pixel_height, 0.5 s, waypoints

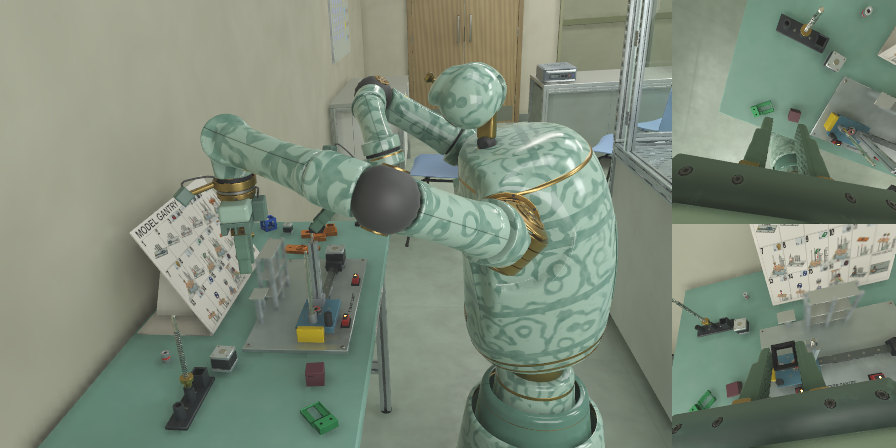R -72 443 1117, -69 71 11, 15 0 99, 29. L -185 406 865, -1 100 0, -3 0 100, 28. Base. Camera 704, -3 37 93, 100 8 0

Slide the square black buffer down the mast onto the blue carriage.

R312219250499500496497 L246261298 B500500500
